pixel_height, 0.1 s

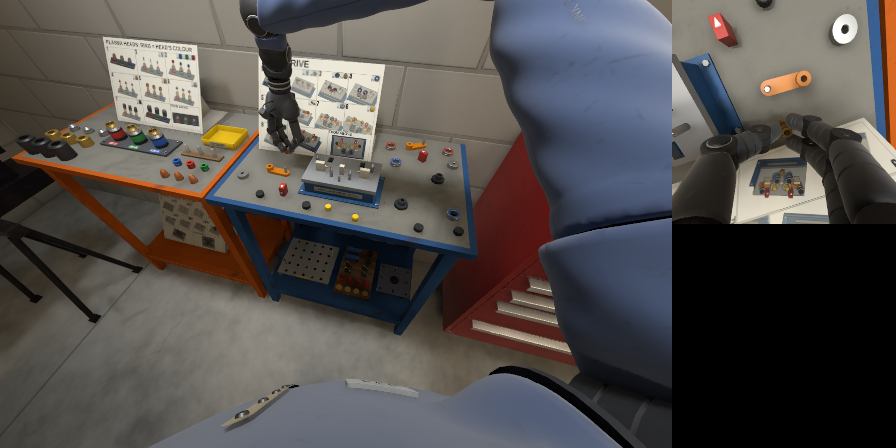R -161 460 711, -4 100 3, -80 -5 59, 3, tips 0 -14 175, 15 11 178, -15 12 178. Base. Camera 535, 0 77 63, 100 0 0

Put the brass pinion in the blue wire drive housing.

R287145076500500500497t500504499i500495498m500495499 B500500500
